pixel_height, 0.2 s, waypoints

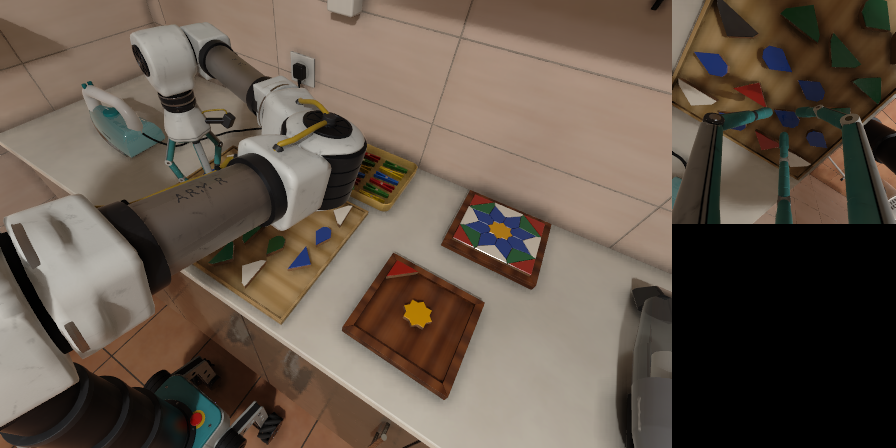R -271 527 547, 1 100 -1, -41 0 -91, 41, tips 0 -27 200, 23 14 200, -23 13 200. Base. Camera 598, 4 76 64, 100 -5 0

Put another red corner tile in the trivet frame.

R190181063501469500501t500500500i500500500m500500500 B500499500
